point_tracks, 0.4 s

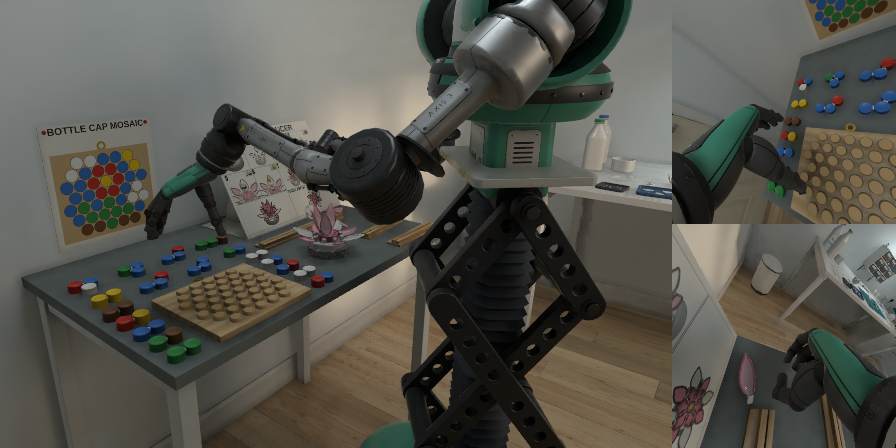R 48 -71 1556, -1 94 34, 80 -20 56, 9, tips 17 30 106, 18 64 108, 7 44 74, -10 40 66, -21 39 59. L -272 11 921, 0 95 32, 100 0 0, 96, tips 15 12 123, 21 -106 124, 4 -106 125, -13 -107 122, -28 -104 102. Base. Camera 476, 1 -95 -32
0: (351.1, 162.4, 1.516)
1: (346.9, 201.0, 1.548)
2: (354.1, 199.4, 1.565)
3: (0.017, 0.030, 0.106)
4: (0.018, 0.064, 0.108)
5: (0.007, 0.044, 0.074)
6: (-0.010, 0.040, 0.066)
7: (-0.021, 0.039, 0.059)
10: (181.5, 165.2, 0.882)
11: (219.3, 229.2, 0.921)
12: (156.4, 229.0, 0.921)
13: (0.015, 0.012, 0.123)
14: (0.021, -0.106, 0.124)
15: (0.004, -0.106, 0.125)
16: (-0.013, -0.107, 0.122)
17: (-0.028, -0.104, 0.102)
base: (0.000, 0.000, 0.000)

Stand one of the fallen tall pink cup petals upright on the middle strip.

0: (348.8, 162.8, 1.514)
1: (345.2, 201.6, 1.544)
2: (350.8, 199.5, 1.566)
10: (181.7, 165.1, 0.882)
11: (219.3, 229.2, 0.921)
12: (156.4, 229.0, 0.921)
